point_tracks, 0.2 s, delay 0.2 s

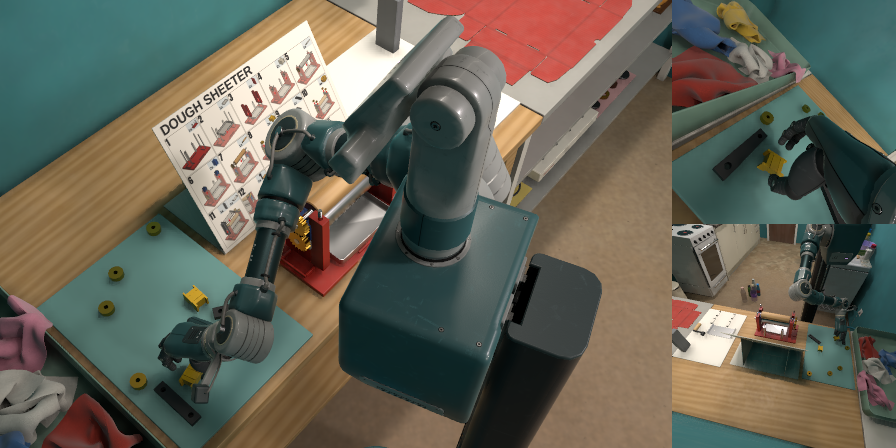R -257 254 1274, -8 58 81, -90 -39 18, 46, tips 15 16 124, 24 77 125, 6 77 125, -10 40 66, -21 39 60. Base. Camera 1220, 0 -60 -80
0: (182.8, 337.2, 1.177)
1: (205.2, 375.8, 1.268)
2: (172.5, 359.9, 1.280)
3: (0.015, 0.016, 0.124)
4: (0.024, 0.077, 0.125)
5: (0.006, 0.077, 0.125)
6: (-0.010, 0.040, 0.066)
7: (-0.021, 0.039, 0.060)
base: (0.000, 0.000, 0.000)

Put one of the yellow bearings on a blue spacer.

0: (184.3, 341.7, 1.193)
1: (206.3, 379.5, 1.285)
2: (173.9, 363.7, 1.297)
